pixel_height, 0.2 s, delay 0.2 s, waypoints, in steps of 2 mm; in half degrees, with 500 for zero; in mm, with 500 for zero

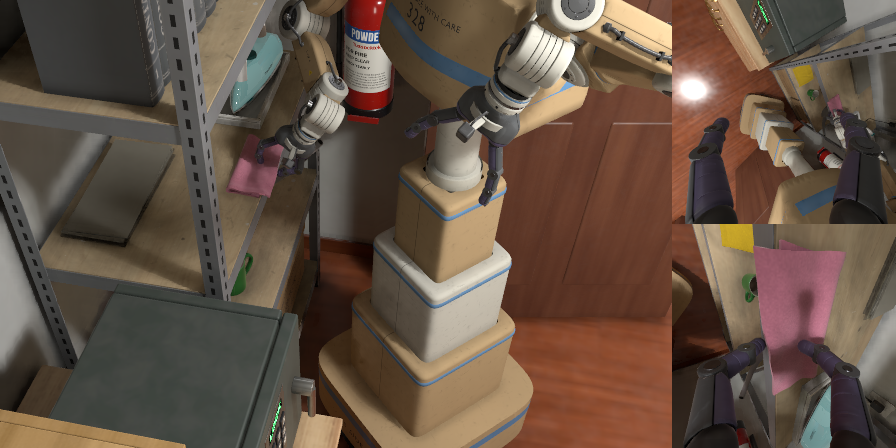R -139 1234 1433, -53 81 24, -80 -57 17, 37, tips 0 -30 146, 0 24 147. L 176 789 923, -37 91 16, -72 -39 57, 126, tips 0 75 146, 0 -74 147. Camera 2200, 1 70 71, 100 -1 0

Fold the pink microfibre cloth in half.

R268162485500500500475t500514496i500485495 L448163705
